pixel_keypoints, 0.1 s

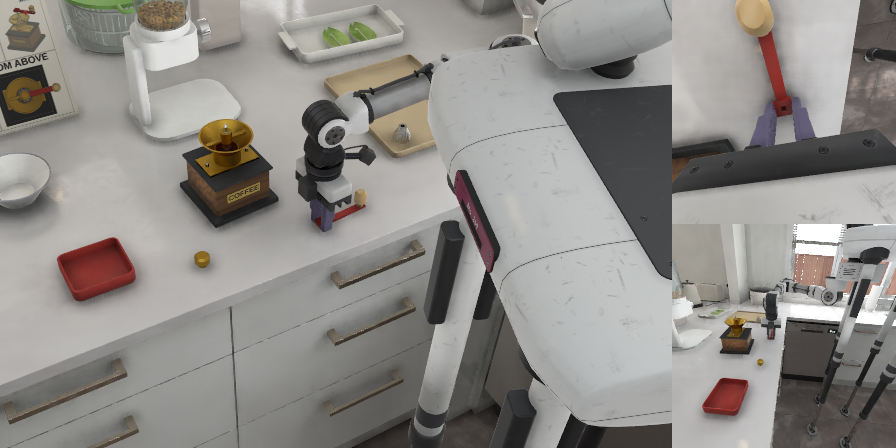R -27 -8 1603, -4 72 69, 59 58 -57, 21. Camera 1116, 5 -72 -69

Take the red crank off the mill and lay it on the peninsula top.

R487419500476479503494506497
